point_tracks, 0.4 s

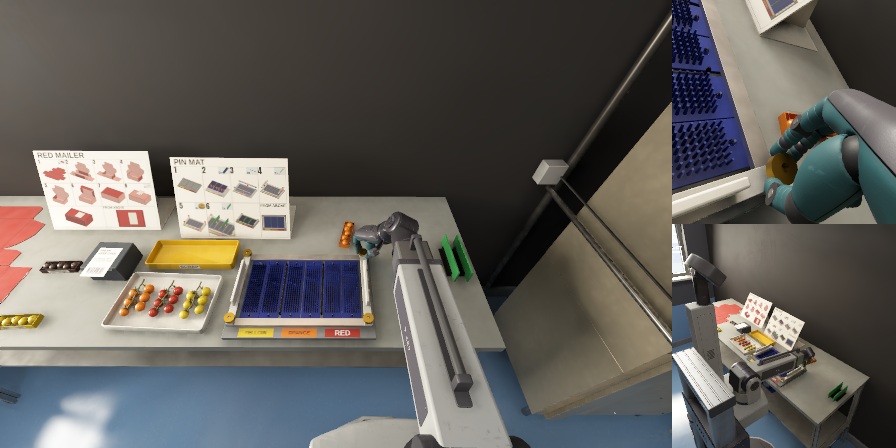R 92 97 970, -1 71 71, -67 -53 52, 20, tips 14 32 120, 23 65 122, 6 68 122, -8 28 70, -17 29 63. Base. Head 1 46. Camera 832, 0 -70 -72
0: (365.1, 227.1, 0.885)
1: (366.5, 255.3, 0.959)
2: (358.0, 248.4, 0.980)
3: (0.014, 0.032, 0.120)
4: (0.023, 0.065, 0.122)
5: (0.006, 0.068, 0.122)
6: (-0.008, 0.028, 0.070)
7: (-0.017, 0.029, 0.063)
base: (0.000, 0.000, 0.000)
head: (0.025, 0.800)

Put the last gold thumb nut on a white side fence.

0: (364.3, 227.3, 0.884)
1: (361.8, 254.8, 0.961)
2: (361.5, 248.9, 0.979)
3: (0.017, 0.052, 0.112)
4: (0.022, 0.054, 0.119)
5: (0.006, 0.057, 0.118)
6: (-0.008, 0.028, 0.067)
7: (-0.016, 0.030, 0.065)
head: (0.027, 0.800)
